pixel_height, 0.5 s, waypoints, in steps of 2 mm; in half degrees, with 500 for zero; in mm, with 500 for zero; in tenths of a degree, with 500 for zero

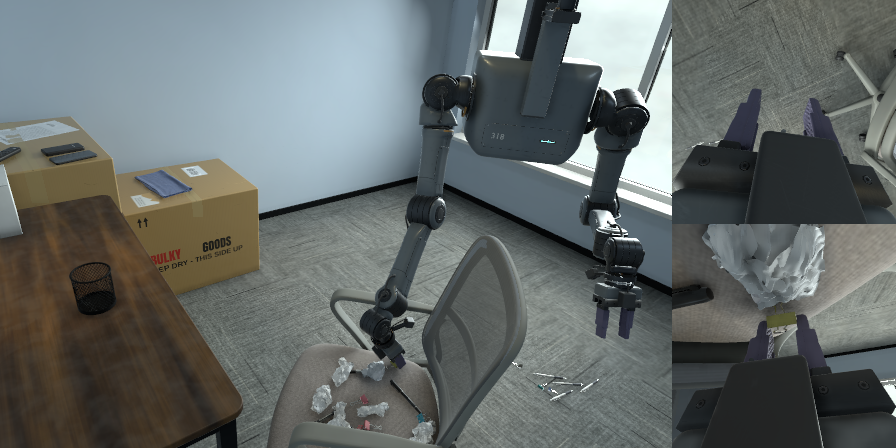R 253 1021 1071, 44 86 26, -51 0 86, 28. L 749 743 911, 1 94 -35, -100 0 -3, 49. Base. Camera 1514, 3 46 89, 100 -6 0

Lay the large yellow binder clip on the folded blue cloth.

R393321329491500517472 L611331386500500500500
